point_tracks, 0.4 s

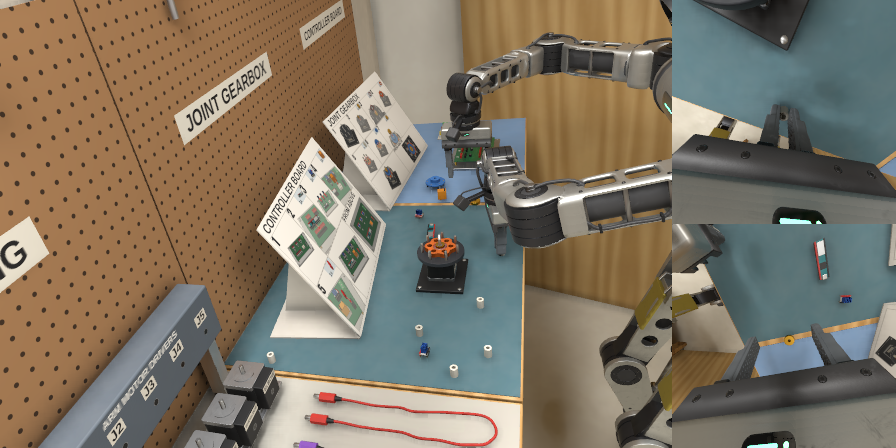R 321 -127 1288, 17 85 51, -94 -1 34, 73. L 368 49 1191, 17 85 51, 8 -52 85, 13. Base. Camera 728, -18 -85 -50
0: (465.1, 124.1, 1.227)
1: (487.5, 170.2, 1.272)
2: (448.2, 171.1, 1.304)
10: (498.5, 198.5, 1.130)
11: (498.0, 241.0, 1.205)
12: (500.6, 249.2, 1.177)
base: (0.000, 0.000, 0.000)

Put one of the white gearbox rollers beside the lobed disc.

0: (465.1, 124.2, 1.227)
1: (487.4, 170.3, 1.272)
2: (448.1, 171.1, 1.304)
10: (496.7, 181.6, 1.108)
11: (496.8, 227.5, 1.177)
12: (498.4, 232.4, 1.160)
